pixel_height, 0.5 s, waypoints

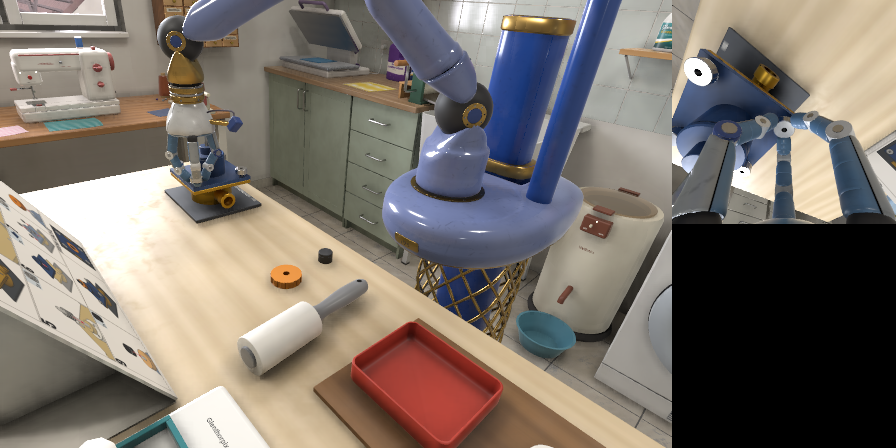R -260 324 761, 1 100 0, -66 0 -75, 19, tips 0 -16 147, 15 9 146, -17 9 146. Base. Camera 410, 3 48 88, 100 -6 0

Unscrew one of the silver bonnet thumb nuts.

R196176086500500500505t500497500i503501500m498501500 B500500500
